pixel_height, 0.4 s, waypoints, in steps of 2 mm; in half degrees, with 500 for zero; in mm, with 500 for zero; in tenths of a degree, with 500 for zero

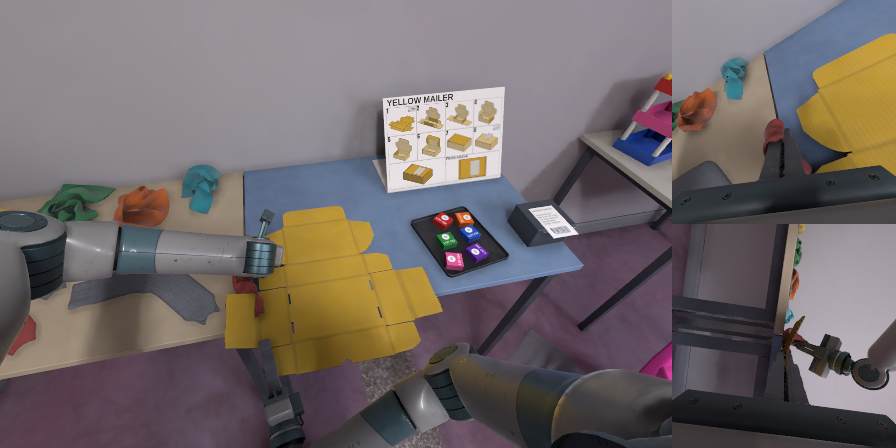R -160 726 302, -36 0 93, 0 -100 0, 3. L -232 684 556, -31 69 65, 94 33 9, 3. Base. Camera 1513, 0 73 69, 100 0 0

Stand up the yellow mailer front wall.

R266346393499501500497 L250247414500500500497 B500500500
